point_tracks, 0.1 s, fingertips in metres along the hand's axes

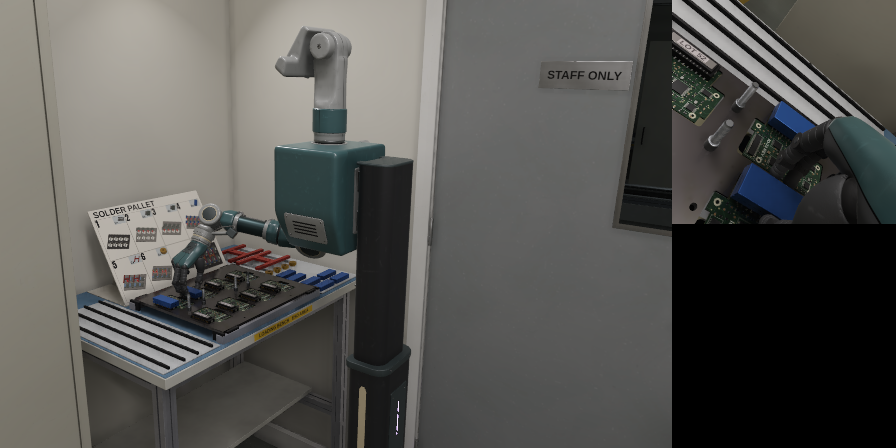R -427 191 1664, -4 97 25, -57 18 -80, 30, tips 15 24 125, 24 68 126, 6 69 126, -10 42 56, -22 41 51. Base. Camera 669, 2 -97 -26
0: (188.5, 248.9, 1.634)
1: (196.2, 285.6, 1.684)
2: (183.0, 290.3, 1.644)
3 thumb: (0.015, 0.024, 0.125)
4 index: (0.024, 0.068, 0.126)
5 middle: (0.006, 0.069, 0.126)
6 ring: (-0.010, 0.042, 0.056)
7 little: (-0.022, 0.041, 0.051)
base: (0.000, 0.000, 0.000)

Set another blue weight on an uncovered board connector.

0: (188.6, 245.9, 1.632)
1: (198.1, 282.1, 1.687)
2: (181.1, 288.0, 1.636)
3 thumb: (0.015, 0.016, 0.125)
4 index: (0.024, 0.077, 0.126)
5 middle: (0.007, 0.077, 0.126)
6 ring: (-0.010, 0.042, 0.060)
7 little: (-0.022, 0.041, 0.053)
